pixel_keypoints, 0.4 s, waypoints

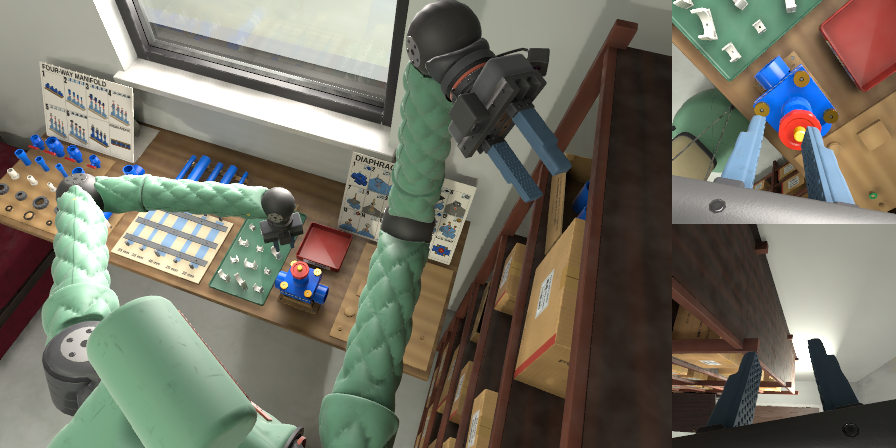R 213 -49 501, 41 83 -38, 20 -49 -85, 40. L -151 63 1409, -1 54 84, 96 -24 17, 32. Base. Camera 1482, 1 -55 -84

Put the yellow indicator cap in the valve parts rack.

R643303500 L458517502469544503452554500 B500500500
